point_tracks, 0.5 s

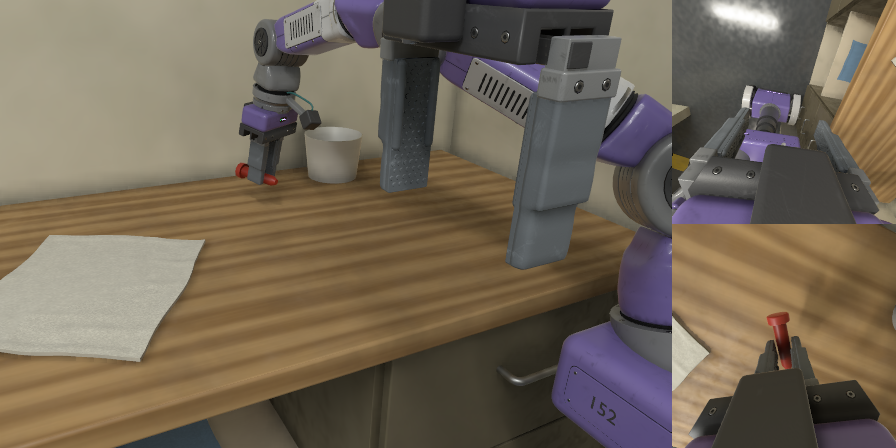R -128 -88 989, -20 86 48, 51 -33 80, 22. L 65 -13 292, -3 92 40, -47 -36 81, 94. Camera 387, 3 -92 -40
0: (270.9, 106.1, 0.932)
1: (253.2, 175.3, 0.972)
2: (268.2, 169.1, 1.006)
10: (495.3, -65.9, 0.244)
11: (399.5, 165.2, 0.338)
12: (547.2, 240.1, 0.246)

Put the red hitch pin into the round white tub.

0: (300.7, 64.5, 0.951)
1: (282.7, 129.9, 1.009)
2: (290.7, 127.9, 1.023)
10: (495.6, -66.1, 0.244)
11: (399.7, 165.0, 0.338)
12: (547.4, 239.8, 0.246)
